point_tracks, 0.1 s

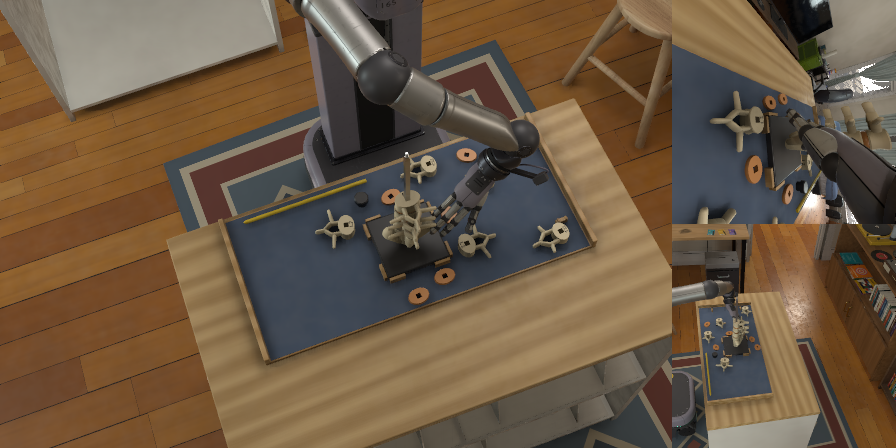R 246 -40 1794, -19 21 96, -65 71 -28, 26, tips 52 85 63, 22 119 83, 5 127 88, -13 104 96. Base. Camera 2475, -7 -43 -90
0: (481.2, 187.8, 1.679)
1: (467.6, 194.5, 1.800)
2: (453.3, 210.8, 1.787)
3: (0.052, 0.085, 0.063)
4: (0.022, 0.119, 0.083)
5: (0.005, 0.127, 0.088)
6: (-0.013, 0.104, 0.096)
base: (0.000, 0.000, 0.000)

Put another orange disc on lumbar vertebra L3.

0: (479.5, 189.2, 1.675)
1: (461.8, 200.6, 1.793)
2: (455.4, 208.0, 1.788)
3: (0.045, 0.068, 0.073)
4: (0.014, 0.073, 0.108)
5: (0.003, 0.070, 0.105)
6: (-0.013, 0.079, 0.101)
base: (0.000, 0.000, -0.001)
